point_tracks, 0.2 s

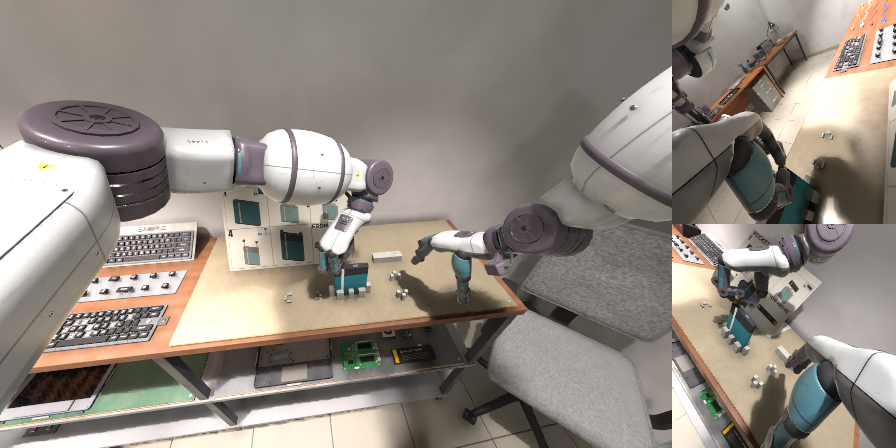R 258 132 564, 0 80 61, -48 -53 70, 119, tips 21 -14 152, 30 130 154, 6 130 154. L 3 116 599, 2 80 60, 55 -51 66, 0, tips 25 -44 133, 27 -71 135, 8 -54 82. Camera 588, 0 -79 -61
0: (452.7, 239.6, 0.491)
1: (461.7, 296.4, 0.515)
2: (417.3, 257.7, 0.612)
3: (0.021, -0.014, 0.152)
4: (0.030, 0.130, 0.154)
5: (0.006, 0.130, 0.154)
10: (335.3, 231.7, 0.527)
11: (338.0, 264.1, 0.606)
12: (333.9, 268.8, 0.593)
13: (0.025, -0.044, 0.133)
14: (0.027, -0.071, 0.135)
15: (0.008, -0.054, 0.082)

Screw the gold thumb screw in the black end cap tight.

0: (452.8, 239.6, 0.491)
1: (461.8, 296.4, 0.515)
2: (417.3, 257.7, 0.612)
3: (0.021, -0.013, 0.152)
5: (0.006, 0.130, 0.155)
10: (335.3, 232.4, 0.526)
11: (338.7, 265.7, 0.602)
12: (332.0, 268.3, 0.595)
13: (0.025, -0.051, 0.129)
14: (0.028, -0.064, 0.131)
15: (0.008, -0.054, 0.081)
